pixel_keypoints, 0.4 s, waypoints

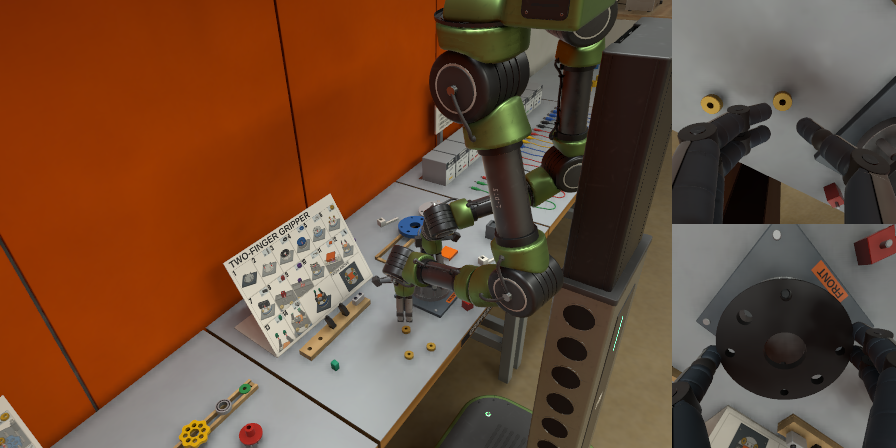R 281 140 1545, 10 83 55, 19 53 -83, 114, tips 0 -66 146, 12 65 147, -12 65 147. L 191 240 1418, 10 82 56, 17 -57 81, 22, tips 0 20 145, 12 -19 146, -12 -19 147. Base. Camera 1883, -10 -82 -56

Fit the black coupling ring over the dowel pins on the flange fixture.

R593525505586556501600592509t500513502i500488502m500488502 L567579500569619502568640498t500500500i500500500m500500500 B500500500
